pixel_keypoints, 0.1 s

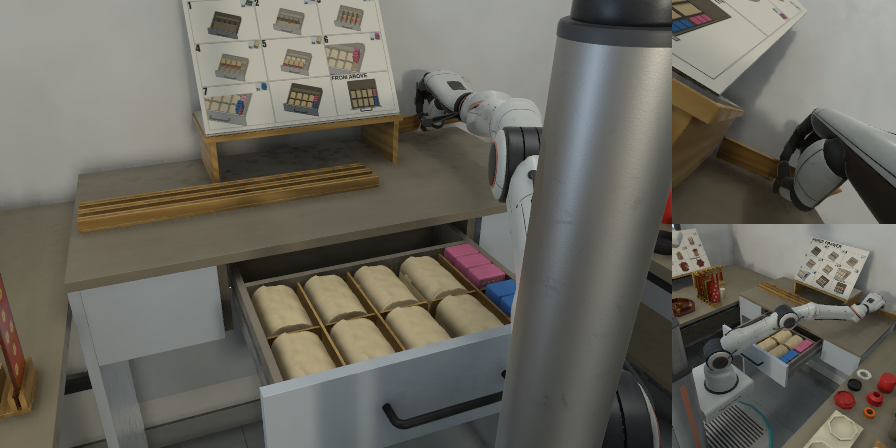R 210 -270 1408, -23 30 93, -14 -95 27, 0, tips 24 56 155, 27 75 157, 10 64 89, -15 61 80, -31 60 72. Base. Camera 583, -1 -90 -44

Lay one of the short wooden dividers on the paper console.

R602303502t502509496i502491495m500500500r500500499l501500500 B500500500
